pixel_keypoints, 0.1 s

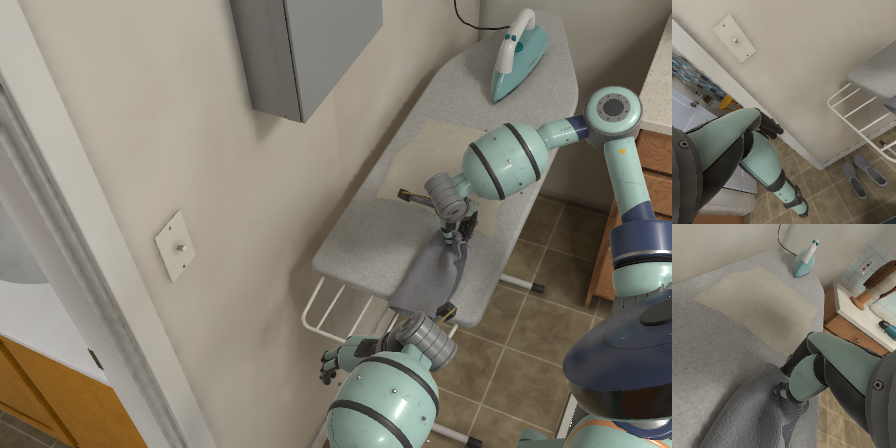R 241 26 1541, 2 74 68, 52 -58 62, 0, tips 15 37 125, 21 51 126, 3 51 126, -12 48 122. L 51 247 1175, 8 67 74, 89 29 -36, 96, tips 15 12 123, 21 -106 124, 4 -106 125, -13 -107 122. Camera 2097, -8 -67 -74

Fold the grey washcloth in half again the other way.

R620451500612521500616513500t504533484i498480490m501489494r500500500 L527667500
